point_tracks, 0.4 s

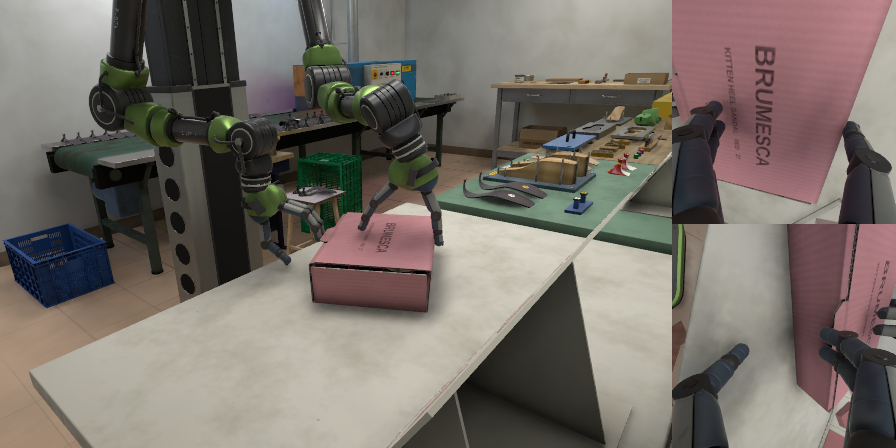R -71 44 947, 63 76 12, 74 -55 -39, 77, tips 0 -48 146, 12 46 147, -12 46 147. L 126 11 891, -14 91 38, 96 22 -16, 126, tips 0 75 146, 12 -74 147, -12 -74 146. Base. Camera 1213, -4 -94 -34
0: (262.2, 199.3, 0.932)
1: (283.9, 256.7, 0.966)
2: (317.5, 231.5, 0.928)
3: (0.000, -0.048, 0.146)
4: (0.012, 0.046, 0.147)
5: (-0.012, 0.046, 0.147)
10: (412.9, 169.5, 0.845)
11: (437.7, 237.4, 0.879)
12: (363.3, 220.6, 0.903)
13: (0.000, 0.075, 0.146)
14: (0.012, -0.074, 0.147)
15: (-0.012, -0.074, 0.146)
base: (0.000, 0.000, 0.000)

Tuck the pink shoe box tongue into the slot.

0: (261.4, 198.9, 0.933)
1: (282.5, 256.4, 0.967)
2: (316.9, 231.0, 0.928)
4: (0.012, 0.049, 0.147)
5: (-0.012, 0.048, 0.146)
10: (404.0, 173.5, 0.852)
11: (433.2, 238.2, 0.882)
12: (362.9, 228.7, 0.909)
13: (0.000, 0.068, 0.148)
15: (-0.012, -0.075, 0.146)
